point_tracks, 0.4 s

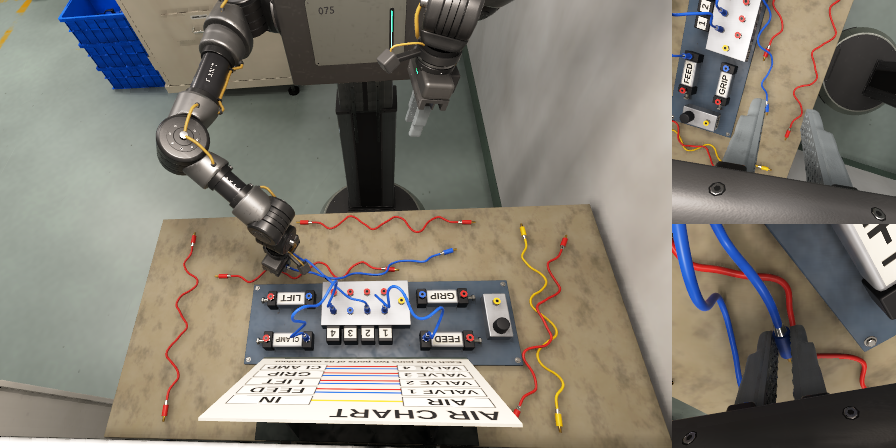R -143 115 1098, -2 43 90, -47 79 -39, 12. L 145 -188 729, -11 57 81, -6 -82 57, 30. Base. Camera 1048, -11 -49 -87
0: (279.2, 248.1, 0.990)
1: (286.7, 259.3, 1.105)
2: (280.7, 268.9, 1.092)
10: (433.1, 63.3, 0.632)
11: (410.7, 112.9, 0.744)
12: (415.3, 131.0, 0.715)
base: (0.000, 0.000, 0.000)

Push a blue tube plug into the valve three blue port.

0: (277.5, 245.3, 0.975)
1: (284.1, 258.6, 1.087)
2: (280.4, 264.7, 1.079)
10: (433.2, 63.4, 0.632)
11: (410.8, 113.0, 0.744)
12: (415.5, 131.0, 0.715)
